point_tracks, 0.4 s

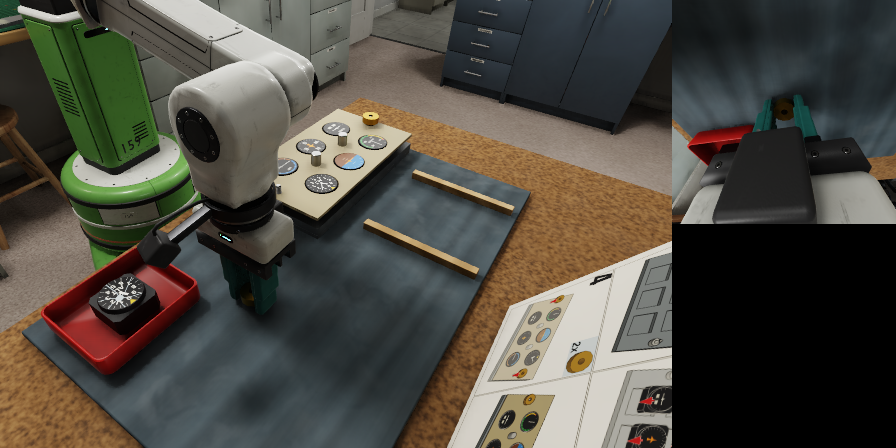R -98 81 498, -4 75 66, 84 38 -39, 28. Camera 421, 4 -75 -66
0: (241.1, 213.2, 0.420)
1: (236.7, 282.3, 0.508)
2: (267.8, 300.6, 0.489)

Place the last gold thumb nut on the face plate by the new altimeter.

0: (243.0, 173.3, 0.414)
1: (245.9, 256.4, 0.495)
2: (261.8, 260.7, 0.491)
